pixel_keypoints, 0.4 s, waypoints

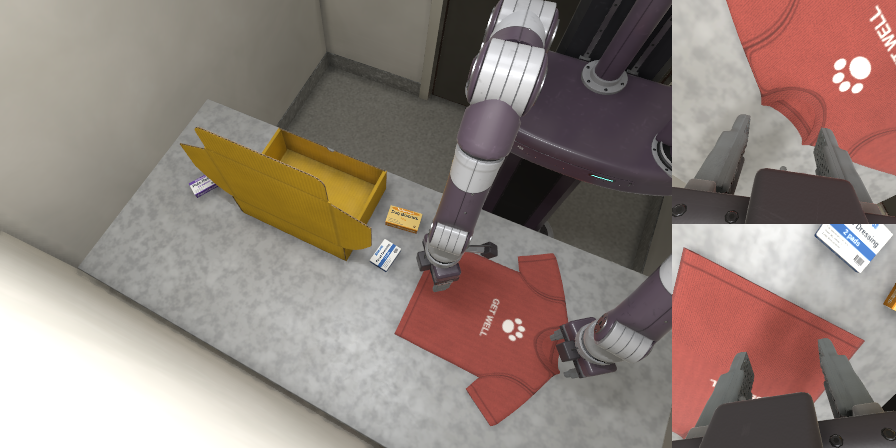R 218 105 960, 9 40 91, -18 -89 41, 61. L 459 260 871, 9 40 91, -18 -89 41, 61. Base. Camera 1047, -8 -41 -91

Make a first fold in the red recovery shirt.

R594571520587619520588573515 L743696525717681519720735525 B500500500
